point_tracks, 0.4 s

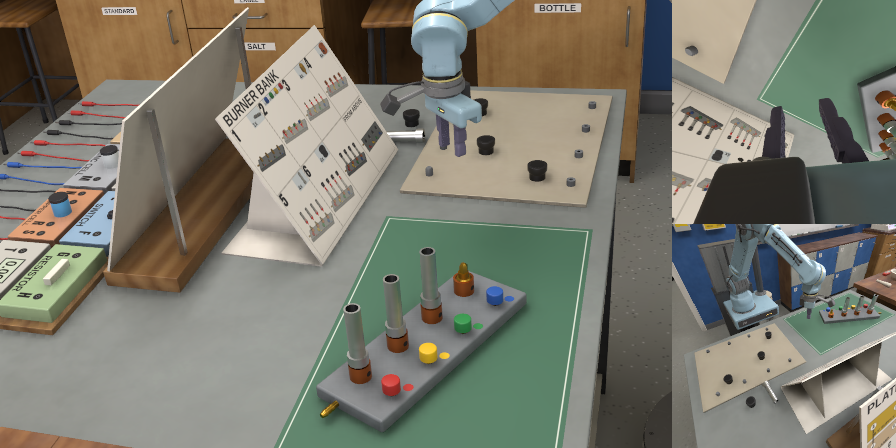R 183 -140 1536, 11 85 52, 47 41 -78, 36. Base. Camera 860, -11 -85 -52
0: (441.3, 71.4, 1.474)
1: (435.7, 133.0, 1.558)
2: (454.5, 144.5, 1.515)
base: (0.000, 0.000, 0.000)

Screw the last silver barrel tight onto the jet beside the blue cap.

0: (437.3, 54.8, 1.562)
1: (435.1, 113.2, 1.647)
2: (447.0, 125.2, 1.600)
